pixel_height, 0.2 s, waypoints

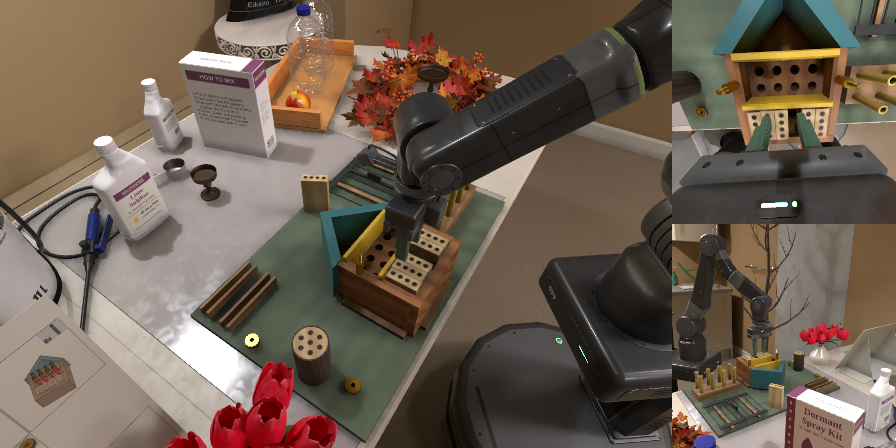R 108 524 446, 0 100 0, 54 0 84, 36. Camera 671, -2 73 69, 100 2 0

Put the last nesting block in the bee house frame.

R386223153500490500500
